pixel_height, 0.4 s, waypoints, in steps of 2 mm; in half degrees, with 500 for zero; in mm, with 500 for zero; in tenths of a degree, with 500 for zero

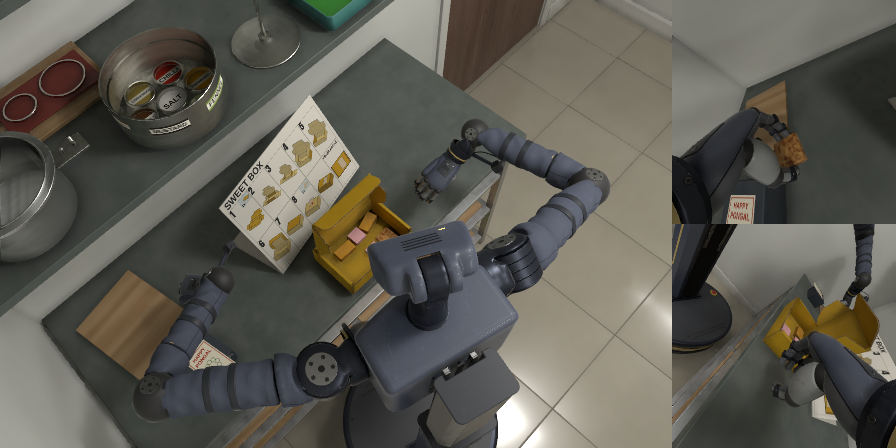R 147 1469 831, -24 97 9, -65 -9 -75, 27, tips 15 26 124, 21 68 125, 4 68 125, -13 68 121, -27 70 109. L -480 1462 545, 0 100 0, 96 0 -28, 44, tips 15 -15 124, 23 -74 125, 6 -75 125, -10 -42 57, -21 -41 53. Base. Camera 2392, -8 89 45, 100 9 0

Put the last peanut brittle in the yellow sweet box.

R432192461500500500500t500499500i500500500m500500500r500500500l500500500 L256282467500543500485t500493499i500504499m500504499r500500500l501501501
